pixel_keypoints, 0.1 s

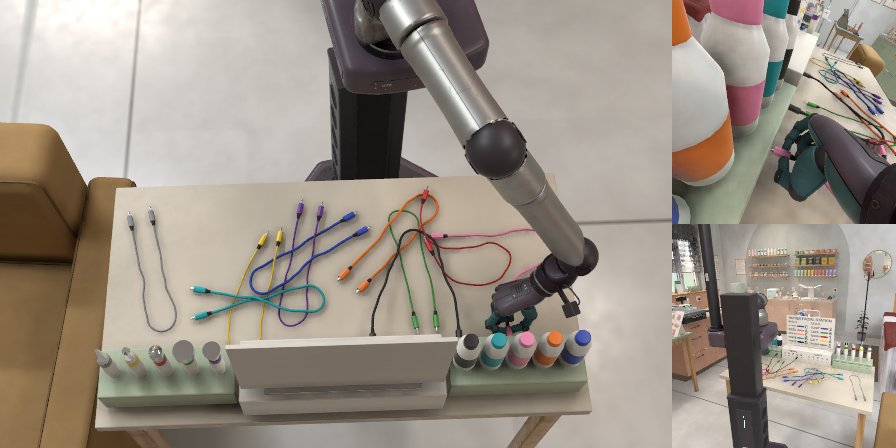R 353 223 1839, 2 72 70, -100 3 -1, 1, tips 17 35 106, 19 57 107, 7 45 63, -10 43 56, -22 42 51. Base. Camera 2581, -1 -44 -90

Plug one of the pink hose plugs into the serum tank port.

R677608496674665496667665496t503518491i503481485m500500500r500500500l501500501 B500500500
